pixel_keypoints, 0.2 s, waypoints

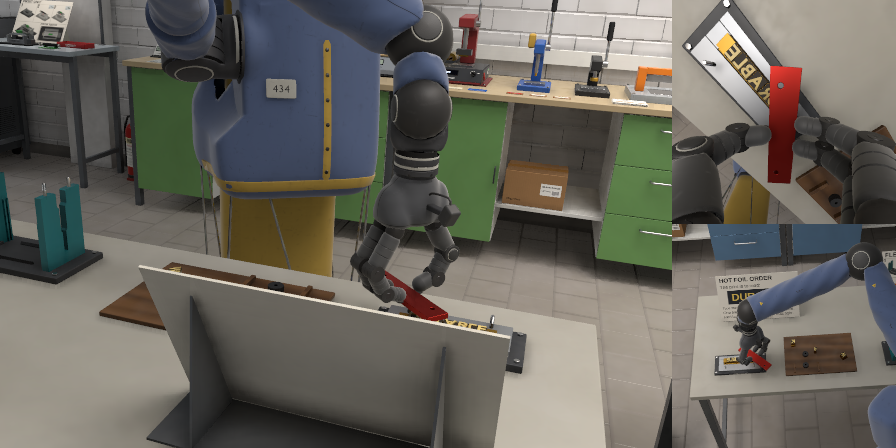R 98 98 946, -5 94 34, -87 13 -47, 25, tips 0 -27 160, 15 21 161, -15 21 161. Base. Camera 1358, 4 -94 -35

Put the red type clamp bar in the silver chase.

R602487500601599500589610499t500510495i500491496m500491496 B500500500
